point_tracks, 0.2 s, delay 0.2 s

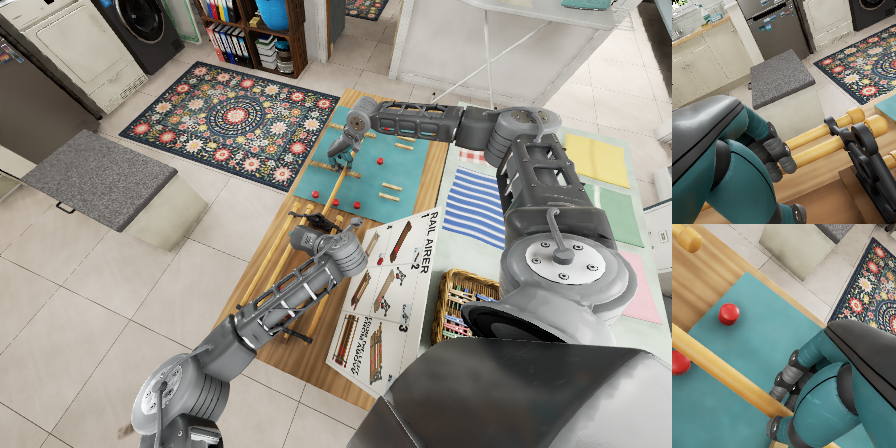R 32 -196 798, 30 49 82, -90 -13 41, 10, tips 14 35 124, 24 60 125, 5 59 126, -10 43 56. L -79 45 663, -5 18 98, 93 38 -2, 28, tips 15 -25 124, 23 -68 125, 6 -69 126, -10 -40 66. Base. Camera 1588, 0 -42 -91
0: (333.6, 141.3, 0.700)
1: (347.8, 168.0, 0.792)
2: (340.2, 167.8, 0.804)
3: (0.014, 0.035, 0.124)
4: (0.024, 0.060, 0.125)
5: (0.005, 0.059, 0.126)
6: (-0.010, 0.043, 0.056)
10: (305.1, 232.5, 0.545)
11: (315.9, 241.2, 0.662)
12: (300.9, 235.1, 0.663)
13: (0.015, -0.025, 0.124)
14: (0.023, -0.068, 0.125)
15: (0.006, -0.069, 0.126)
16: (-0.010, -0.040, 0.066)
base: (0.000, 0.000, 0.000)

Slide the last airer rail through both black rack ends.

0: (331.9, 144.4, 0.696)
1: (345.2, 170.9, 0.790)
2: (340.0, 170.7, 0.798)
3: (0.016, 0.054, 0.117)
4: (0.023, 0.053, 0.123)
5: (0.006, 0.049, 0.121)
10: (305.1, 232.4, 0.545)
11: (316.0, 241.2, 0.662)
12: (300.8, 235.0, 0.663)
15: (0.006, -0.069, 0.125)
